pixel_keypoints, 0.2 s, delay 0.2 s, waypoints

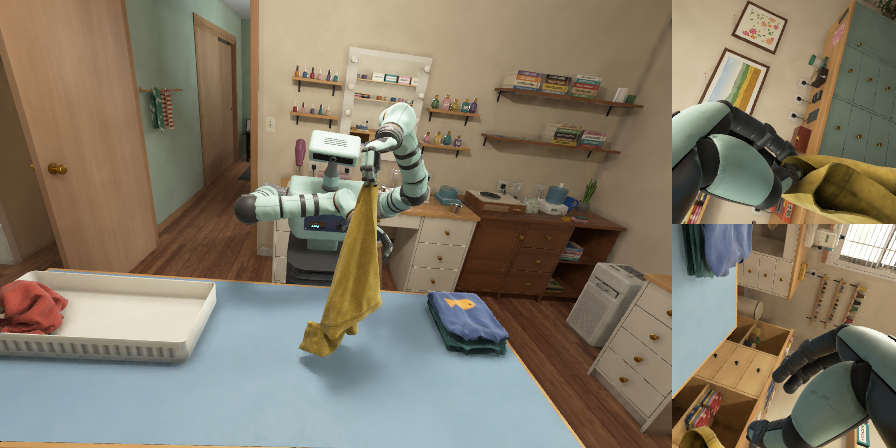R 117 91 879, 0 86 -51, 100 3 5, 36, tips 13 15 105, 18 63 105, 3 64 105. L 79 -90 658, -5 99 -9, 54 11 83, 0, tips 15 -42 100, 19 -50 106, 4 -41 103. Base. Camera 1514, 11 -91 -41

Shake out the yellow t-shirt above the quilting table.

R533513489529564474543564475t500508499i500494500m500496499 L537358501537439500533436500t503474482i497529484m500507495 B501500500
